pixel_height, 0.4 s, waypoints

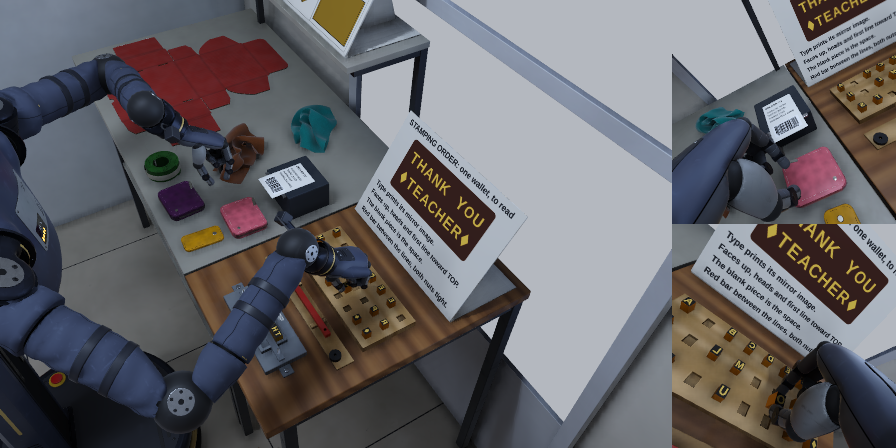R 23 987 752, 4 100 2, 87 -4 49, 3, tips 15 33 124, 16 58 125, 6 44 68, -10 40 60, -21 40 54. L -264 919 1001, 12 97 -21, -87 0 -50, 11, tips 15 -28 124, 15 -65 125, 6 -44 74, -10 -40 66, -22 -39 59. Camera 1061, 0 73 68, 100 0 0

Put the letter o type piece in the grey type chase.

R301284076500500501497t501511496i501490496m500500497r500501497l500500499 L217176143500500500501t500500500i500499500m500500500r500500500l500500500
